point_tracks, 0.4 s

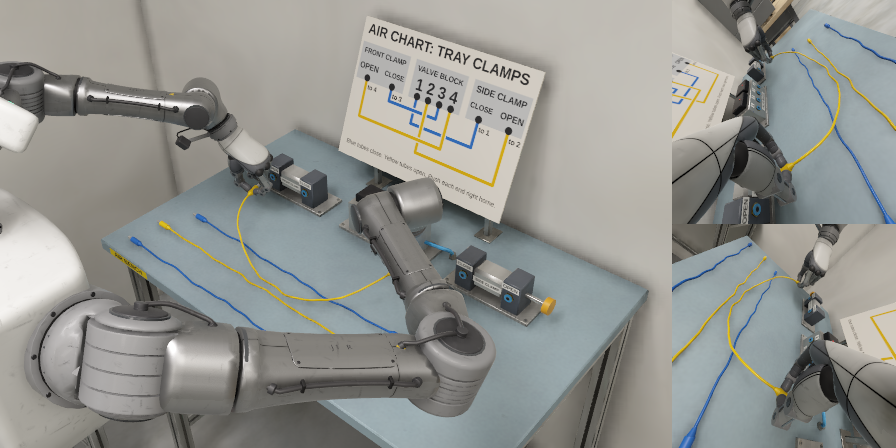R 113 89 1438, 25 78 58, -49 -41 77, 0, tips 18 42 122, 19 63 123, 7 49 67, -11 46 60. L -181 -72 1664, 0 64 76, -90 -33 28, 0, tips 18 -42 122, 19 -63 123, 7 -49 67, -11 -47 60. Base. Camera 1021, -3 -79 -61
0: (381.9, 220.7, 1.369)
1: (398.5, 273.3, 1.431)
2: (392.7, 268.3, 1.446)
3: (0.018, 0.042, 0.122)
4: (0.019, 0.063, 0.123)
5: (0.007, 0.049, 0.067)
6: (-0.011, 0.046, 0.060)
10: (246.1, 150.1, 1.572)
11: (247.3, 188.4, 1.667)
12: (255.3, 191.3, 1.661)
13: (0.018, -0.042, 0.122)
14: (0.019, -0.063, 0.123)
15: (0.007, -0.049, 0.067)
16: (-0.011, -0.047, 0.060)
base: (0.000, 0.000, 0.000)

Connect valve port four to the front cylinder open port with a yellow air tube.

0: (371.4, 210.4, 1.400)
1: (383.5, 257.5, 1.477)
2: (375.8, 253.1, 1.488)
3: (0.022, 0.066, 0.109)
4: (0.024, 0.041, 0.110)
6: (-0.011, 0.046, 0.059)
10: (237.2, 142.0, 1.608)
11: (246.1, 182.2, 1.698)
12: (252.6, 185.4, 1.687)
13: (0.020, -0.066, 0.109)
14: (0.024, -0.041, 0.109)
